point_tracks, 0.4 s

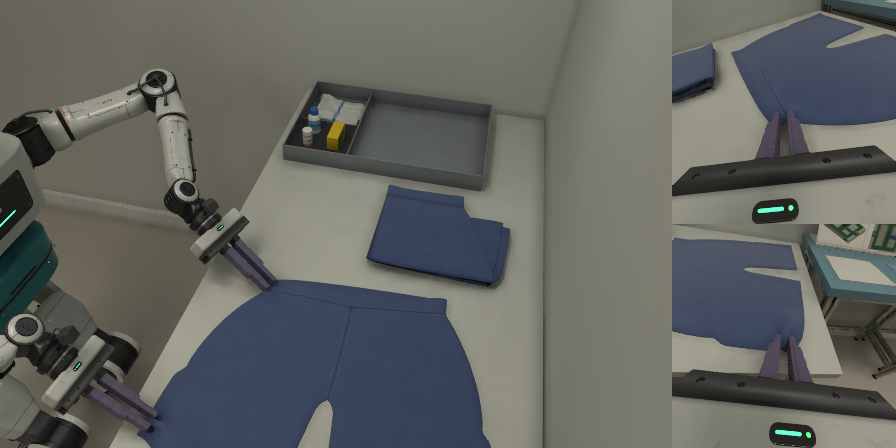R -339 348 1068, 77 61 17, -35 64 -68, 13. L -152 126 1304, 70 71 6, -54 59 -60, 12. Base. Camera 1009, 1 -73 -69
0: (88.7, 379.7, 1.048)
1: (150.5, 409.8, 1.080)
2: (140.0, 425.7, 1.057)
10: (226.2, 241.5, 1.296)
11: (260.7, 285.3, 1.294)
12: (269.8, 275.8, 1.314)
base: (0.000, 0.000, 0.000)

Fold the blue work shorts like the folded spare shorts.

0: (91.6, 379.5, 1.053)
1: (151.4, 411.5, 1.085)
2: (143.5, 423.5, 1.067)
10: (225.2, 244.5, 1.296)
11: (259.6, 288.1, 1.297)
12: (267.1, 280.4, 1.313)
